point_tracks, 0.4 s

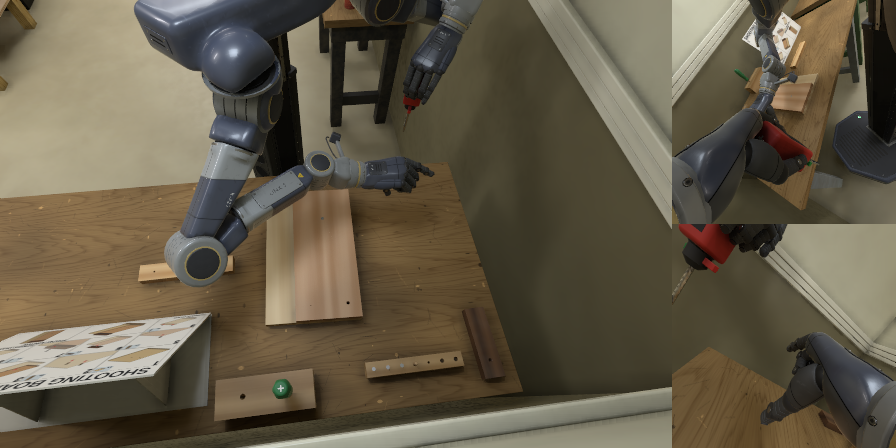R 175 -100 842, 62 32 71, 78 -33 -53, 71, tips 16 -12 123, 15 105 124, 6 43 74, -10 40 66, -21 39 59. L 191 -326 823, -4 46 89, 62 -68 38, 31, tips 33 -24 123, 20 -73 126, 4 -67 124, -12 -62 121, -27 -85 110. Base. Camera 819, 2 -46 -89
0: (381.1, 159.8, 0.757)
1: (390.8, 189.3, 0.866)
2: (424.2, 174.4, 0.818)
3: (0.016, -0.012, 0.123)
4: (0.015, 0.105, 0.124)
5: (0.006, 0.043, 0.074)
6: (-0.010, 0.040, 0.066)
7: (-0.021, 0.039, 0.059)
10: (429.8, 39.3, 0.717)
11: (421.0, 80.7, 0.833)
12: (409.5, 92.0, 0.813)
13: (0.033, -0.024, 0.123)
14: (0.020, -0.073, 0.126)
15: (0.004, -0.067, 0.124)
16: (-0.012, -0.062, 0.121)
17: (-0.027, -0.085, 0.110)
base: (0.000, 0.000, 0.000)

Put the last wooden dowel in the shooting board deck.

0: (381.4, 161.5, 0.754)
1: (391.2, 191.4, 0.862)
2: (423.5, 177.6, 0.817)
3: (0.015, -0.007, 0.124)
4: (0.015, 0.101, 0.125)
10: (431.2, 40.4, 0.714)
11: (420.5, 83.7, 0.827)
12: (412.5, 91.8, 0.813)
13: (0.029, -0.065, 0.105)
14: (0.020, -0.044, 0.116)
15: (0.004, -0.056, 0.120)
base: (0.000, 0.000, 0.001)
